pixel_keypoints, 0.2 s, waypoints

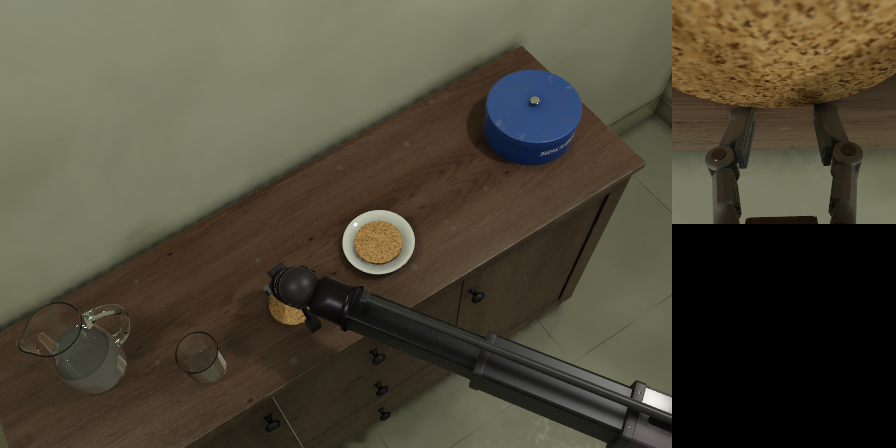R -118 119 1412, -28 4 96, -77 58 -25, 35. Camera 1286, -9 -49 -86

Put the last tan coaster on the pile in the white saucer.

R463606490459590491439611492
